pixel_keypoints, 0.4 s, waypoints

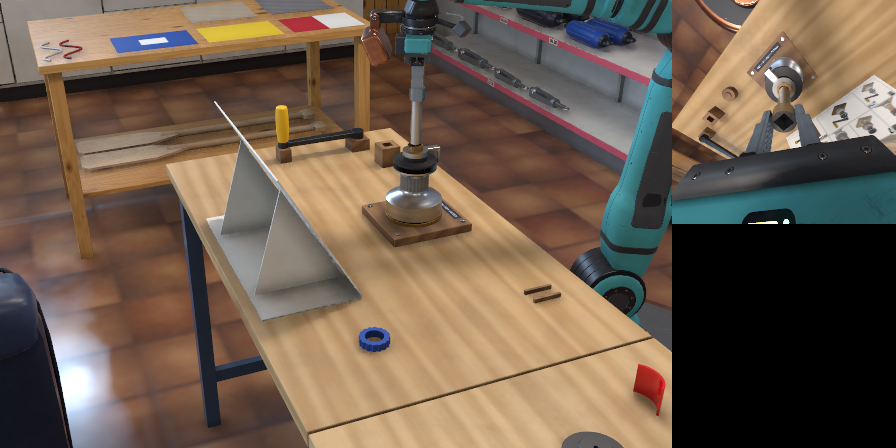R 161 -261 1638, 1 88 47, -15 46 -87, 30. Camera 1648, -2 -88 -47

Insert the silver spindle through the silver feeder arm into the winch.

R582223504580310496579314512
